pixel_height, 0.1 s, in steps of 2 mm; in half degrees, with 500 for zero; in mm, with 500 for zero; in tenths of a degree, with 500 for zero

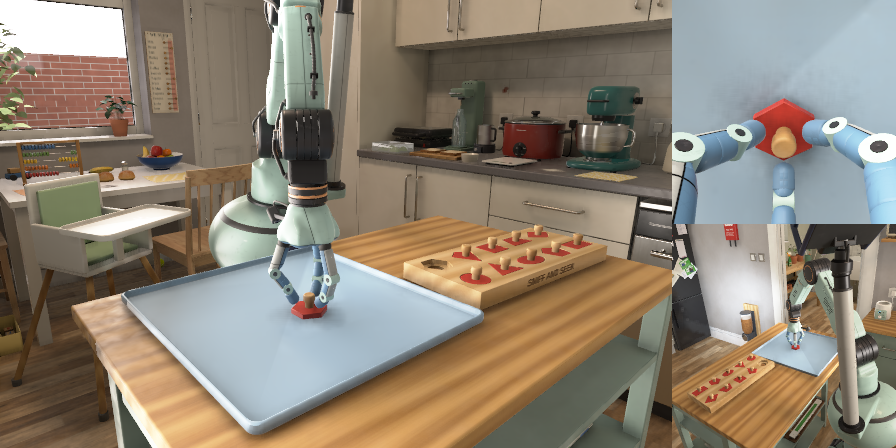R -43 308 706, 0 100 0, 97 0 23, 33, tips 0 -25 146, 21 12 147, -22 12 146. Base. Camera 1224, 0 26 97, 100 0 0

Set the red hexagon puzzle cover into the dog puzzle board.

R308294458500500500494t500505500i496497500m504498500
